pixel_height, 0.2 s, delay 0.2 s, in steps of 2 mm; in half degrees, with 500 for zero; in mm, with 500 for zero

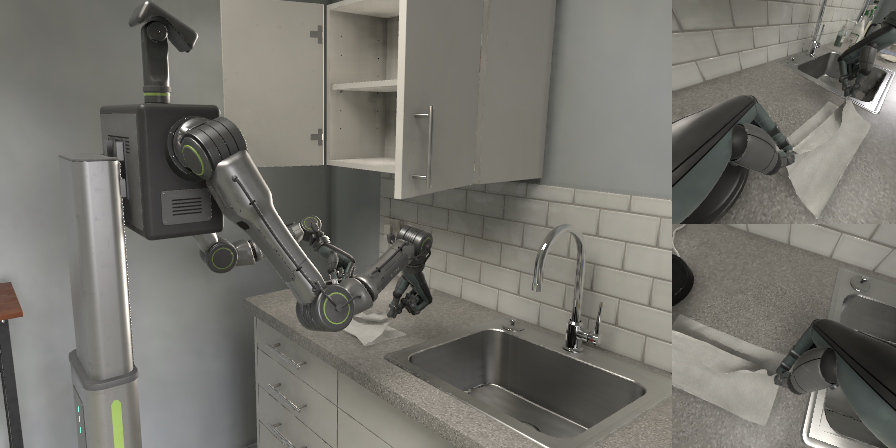R 169 545 1443, -53 85 5, 75 44 50, 0, tips 17 48 149, 20 61 149, 7 53 75, -12 51 67, -26 49 61. L 21 546 1674, -2 78 -62, -99 -9 -7, 0, tips 17 -43 149, 21 -58 148, 8 -54 74, -12 -51 67, -26 -50 60. Camera 1530, 0 20 98, 100 0 0

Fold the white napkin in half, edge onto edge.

R393306502509499494500t502511497i501489497m500500500r500500500l501499500 L339281501497498498500t502487496i501509496m500501501r500500500l501500500
